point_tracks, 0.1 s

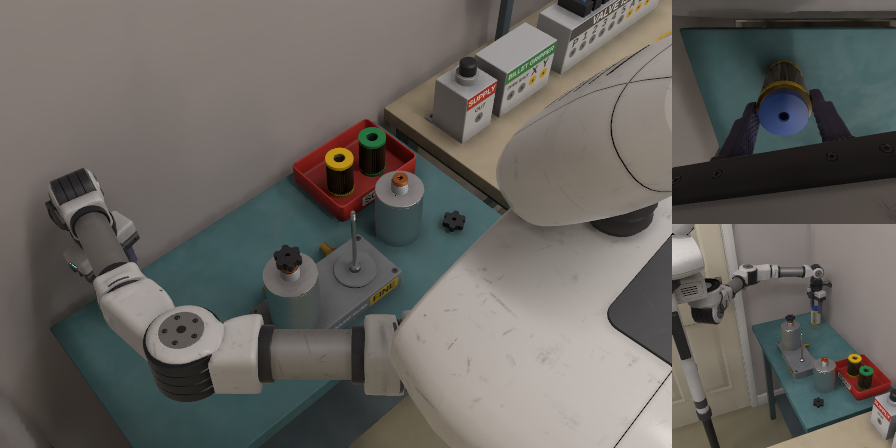R -377 96 1225, 4 63 78, 59 -64 48, 55. Base. Camera 1091, -4 -63 -78
0: (96.9, 235.9, 1.132)
1: (101.9, 293.0, 1.207)
2: (133.8, 263.6, 1.243)
base: (0.000, 0.000, 0.000)

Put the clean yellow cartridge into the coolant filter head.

0: (93.7, 228.0, 1.116)
1: (101.3, 284.4, 1.194)
2: (129.3, 258.7, 1.225)
